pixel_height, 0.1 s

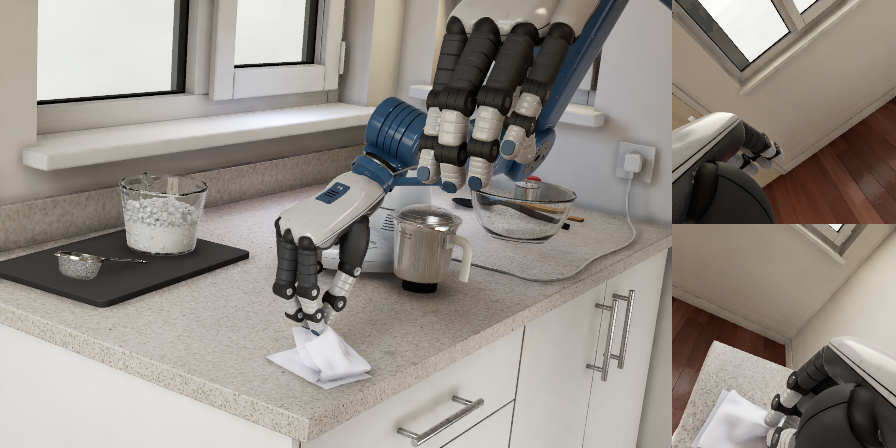R 15 467 1350, -2 100 -2, -82 -3 -57, 0, tips 22 58 176, 34 75 177, 8 76 177, -14 59 84, -31 58 76. L 145 159 932, 0 100 0, 57 0 82, 136, tips 21 15 175, 30 -148 177, 6 -149 178, -18 -150 173, -40 -147 146. Camera 532, 2 24 97, 100 -8 0

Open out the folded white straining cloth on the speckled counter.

R318316065500500500501t500502499i500498499m500500500r500500500l500500500 L484153373500500500500
